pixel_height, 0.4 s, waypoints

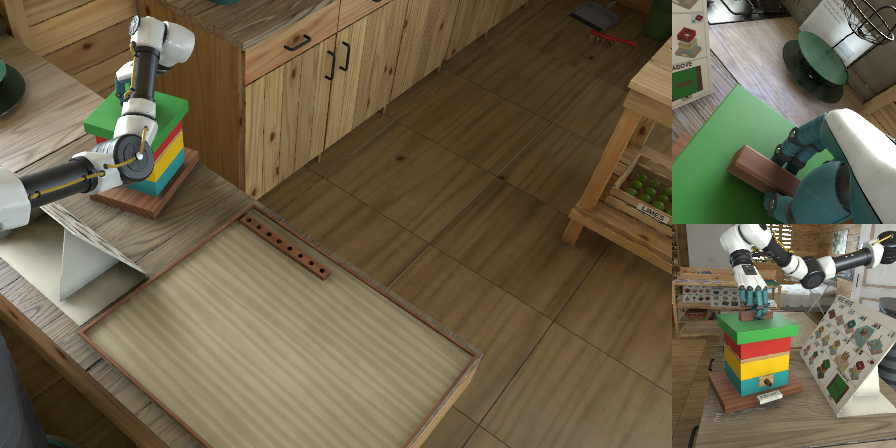R -379 1044 1342, -3 100 -1, -95 -2 31, 16, tips 15 29 124, 24 61 125, 6 61 125, -11 43 56, -22 42 51. Base. Camera 1288, 7 72 69, 100 -10 0

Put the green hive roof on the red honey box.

R134104243500500500486t501512497i499495498m500494497r500500500l501499500 B500500500
